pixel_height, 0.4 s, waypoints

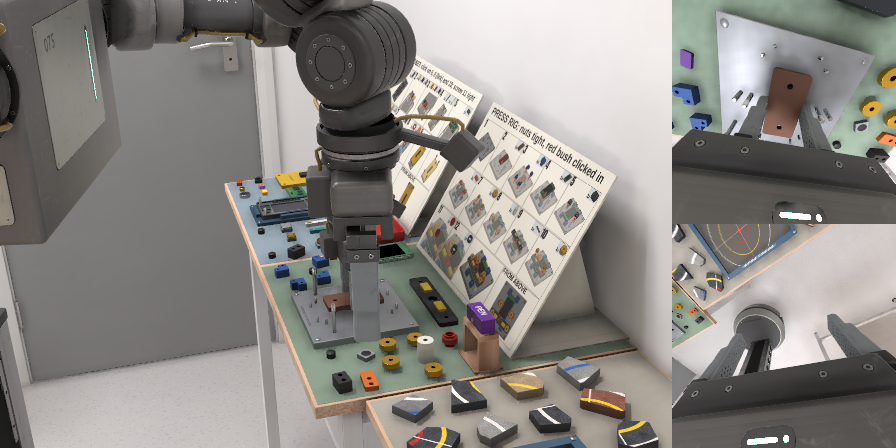R 9 356 693, 0 100 0, -2 0 -100, 110. L -5 664 1282, 1 100 0, 25 0 -97, 43. Base. Camera 699, -2 39 92, 100 5 0

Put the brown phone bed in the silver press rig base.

R365291343 L351297030500500500490 B500500499
